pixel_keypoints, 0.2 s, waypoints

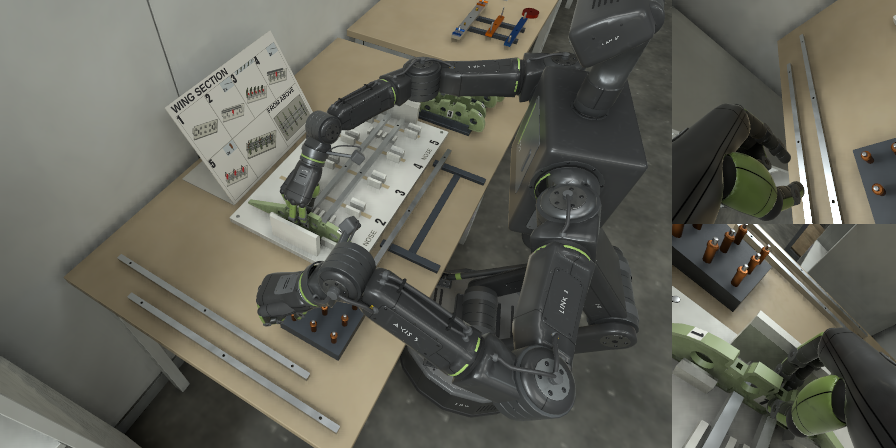R -76 -20 1071, -5 63 78, -48 66 -57, 7, tips 15 36 124, 24 58 125, 6 57 125, -10 43 56, -22 42 50. L -85 154 767, -1 63 78, 97 21 -15, 12, tips 15 -28 125, 15 -65 125, 7 -44 74, -10 -40 66, -21 -39 60. Base. Camera 884, 0 -62 -78

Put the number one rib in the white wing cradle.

R468435501471483499466491503t500499500i500501500m500501500r500500500l500500500 L445574500458631501444626500t500500500i500500500m500500500r500500500l500500500 B500500500
